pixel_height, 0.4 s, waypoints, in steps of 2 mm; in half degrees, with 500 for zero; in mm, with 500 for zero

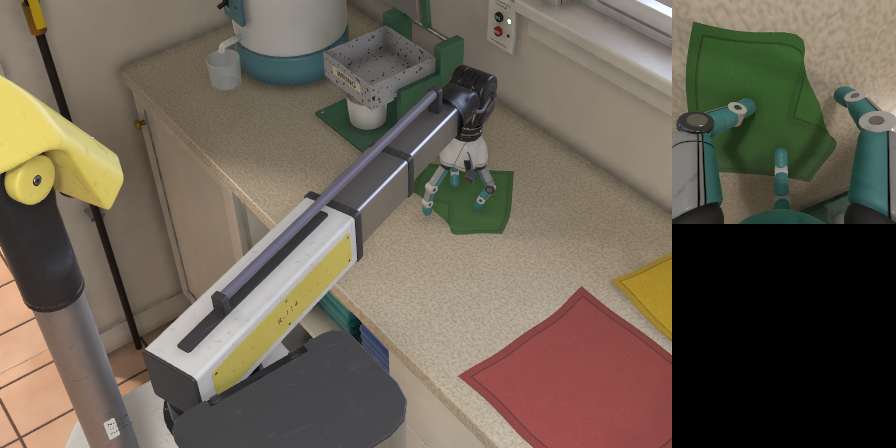R 163 1197 1372, -9 99 -6, -89 -6 46, 93, tips 0 -45 146, 60 35 148, -45 21 145. Camera 2114, -4 67 74, 100 6 0

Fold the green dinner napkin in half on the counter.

R439210458497500503503t500499501i507504499m506502502
